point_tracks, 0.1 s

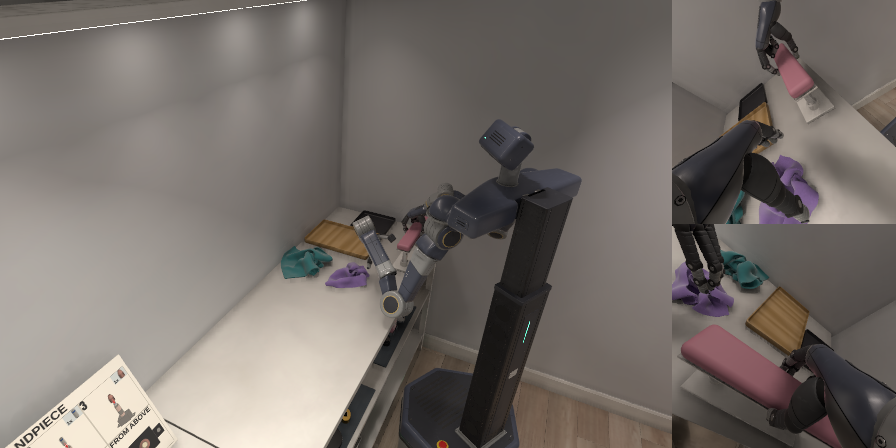R 347 33 2013, 1 87 50, -88 -22 41, 53, tips 15 12 124, 24 80 125, 7 80 125, -10 42 56, -22 41 51. L 152 140 1846, -3 86 51, -36 46 -81, 96, tips 15 12 123, 21 -106 124, 4 -106 125, -13 -107 122, -28 -104 102. Base. Camera 1179, 2 -86 -51
0: (415.2, 206.5, 1.953)
1: (421.0, 232.4, 1.998)
2: (405.3, 228.6, 2.027)
3: (0.015, 0.012, 0.124)
4: (0.024, 0.080, 0.125)
5: (0.007, 0.080, 0.125)
6: (-0.010, 0.042, 0.056)
7: (-0.022, 0.041, 0.051)
10: (374.5, 232.3, 1.785)
11: (368.0, 265.0, 1.799)
12: (376.4, 250.0, 1.893)
13: (0.015, 0.012, 0.123)
14: (0.021, -0.106, 0.124)
15: (0.004, -0.106, 0.125)
16: (-0.013, -0.107, 0.122)
17: (-0.028, -0.104, 0.102)
base: (0.000, 0.000, 0.000)

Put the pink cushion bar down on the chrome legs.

0: (414.9, 207.0, 1.955)
1: (419.1, 232.4, 2.002)
2: (406.6, 229.4, 2.026)
3: (0.016, 0.030, 0.122)
4: (0.023, 0.070, 0.124)
5: (0.006, 0.071, 0.123)
6: (-0.011, 0.042, 0.056)
7: (-0.021, 0.041, 0.052)
10: (374.4, 232.3, 1.785)
11: (367.9, 265.0, 1.799)
12: (376.4, 250.0, 1.893)
